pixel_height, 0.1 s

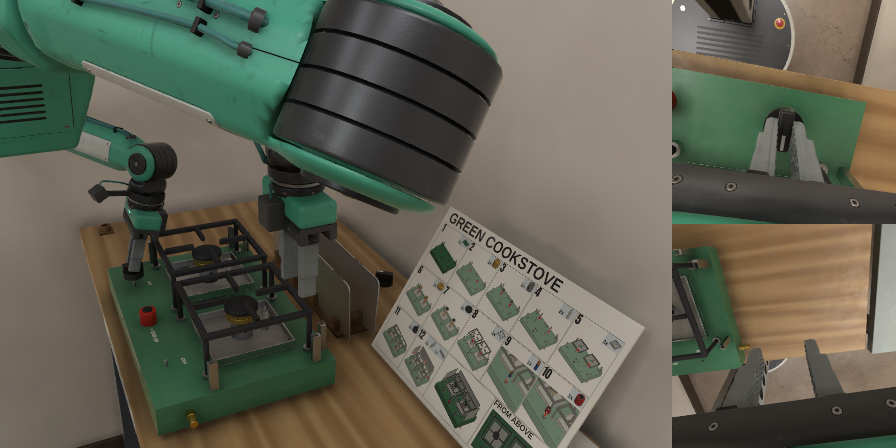R -36 395 686, 0 100 0, 48 0 -88, 40. L -379 604 1089, -24 97 -11, -45 0 89, 13. Base. Camera 717, 1 42 91, 100 -3 0

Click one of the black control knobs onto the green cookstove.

R297276322 L133265107500500500487 B500500500
